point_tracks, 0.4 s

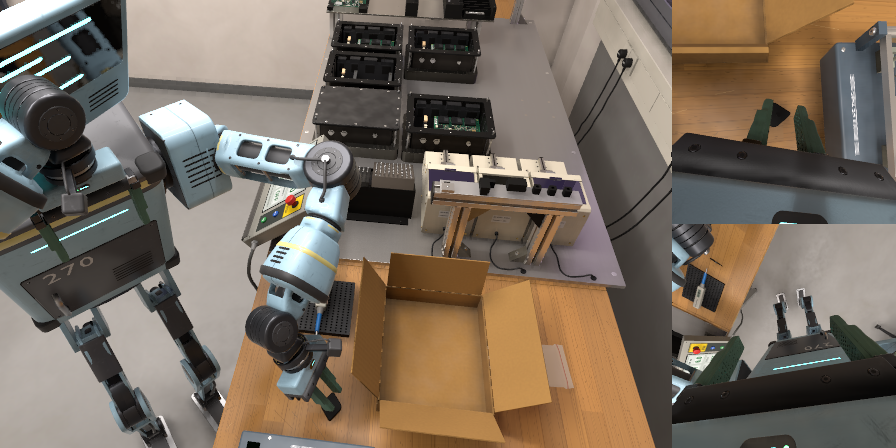R -341 13 725, 0 69 73, -79 45 -43, 110. L -10 331 947, 49 73 49, -37 67 -64, 28. Camera 1851, 0 -69 -73
0: (71.3, 169.4, 0.637)
1: (144.8, 212.5, 0.752)
2: (57.4, 252.8, 0.697)
10: (297.4, 358.1, 0.889)
11: (325.2, 406.6, 0.932)
12: (334.7, 384.2, 0.963)

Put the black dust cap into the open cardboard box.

0: (71.5, 169.6, 0.637)
1: (144.9, 212.7, 0.752)
2: (57.5, 252.9, 0.697)
10: (298.2, 369.7, 0.920)
11: (325.2, 416.0, 0.963)
12: (334.4, 393.9, 0.994)
